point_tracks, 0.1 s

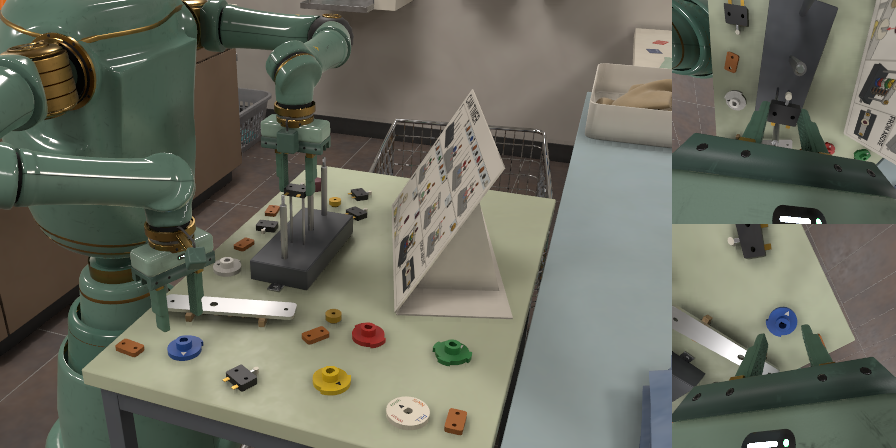R -231 133 1073, 0 90 44, -68 32 -66, 48. L -69 -67 1285, 0 90 45, 94 15 -31, 40. Base. Camera 662, 0 -90 -44
0: (170.9, 241.0, 1.020)
1: (197.3, 304.0, 1.095)
2: (159.3, 322.5, 1.051)
10: (294.3, 120.0, 1.232)
11: (311.7, 187.3, 1.276)
12: (280.7, 182.7, 1.294)
base: (0.000, 0.000, 0.000)

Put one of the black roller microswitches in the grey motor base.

0: (170.8, 240.8, 1.020)
1: (197.2, 303.8, 1.095)
2: (159.2, 322.3, 1.051)
10: (294.1, 121.8, 1.233)
11: (308.5, 188.6, 1.280)
12: (283.6, 184.9, 1.294)
